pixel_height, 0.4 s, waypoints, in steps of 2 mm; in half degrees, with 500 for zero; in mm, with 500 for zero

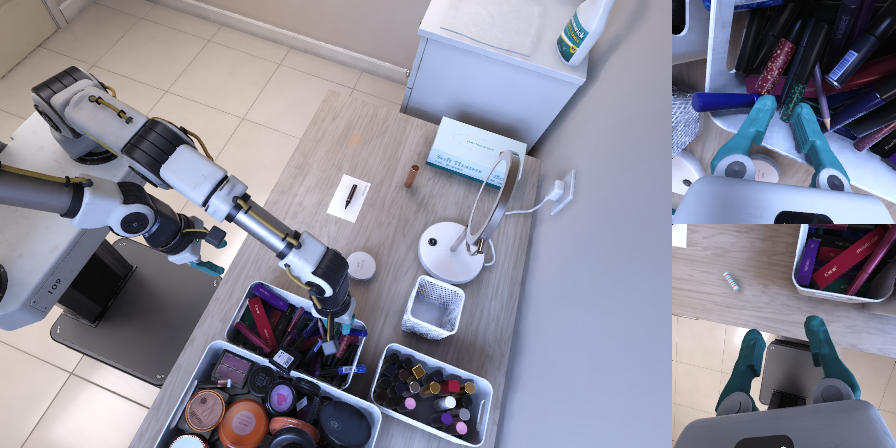R -167 696 300, 49 87 2, 4 0 -100, 38. L 64 804 206, 19 96 -20, -93 24 27, 16. Camera 1640, 7 88 47, 100 -7 0

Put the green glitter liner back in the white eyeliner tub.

L336317438500500500500
